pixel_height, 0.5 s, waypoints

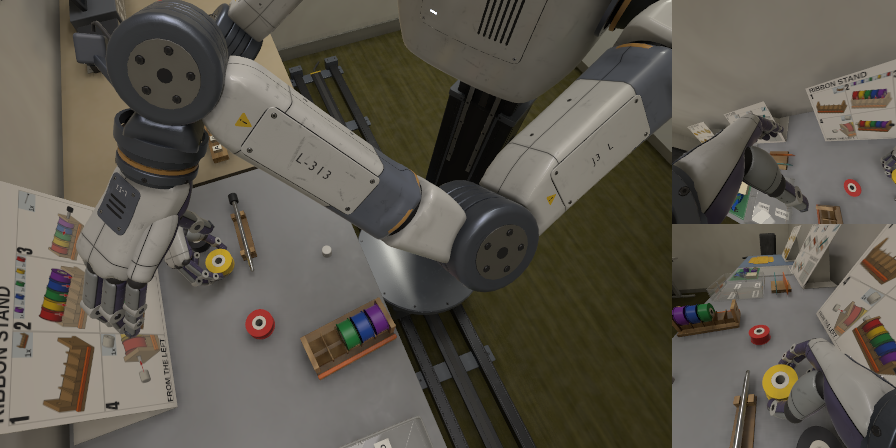R -282 773 328, 60 80 -3, -6 1 -100, 50, tips 15 14 124, 24 79 125, 6 79 125, -10 41 61, -21 40 55. L -197 377 158, 0 100 0, 65 0 76, 96, tips 15 12 123, 21 -106 124, 4 -106 125, -13 -107 122, -28 -104 102. Base. Camera 814, -3 88 47, 100 4 0

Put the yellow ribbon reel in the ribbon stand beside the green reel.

R240274076499484535486t500515498i499492499m500491498r500501496l500500498 L161264437 B500500500
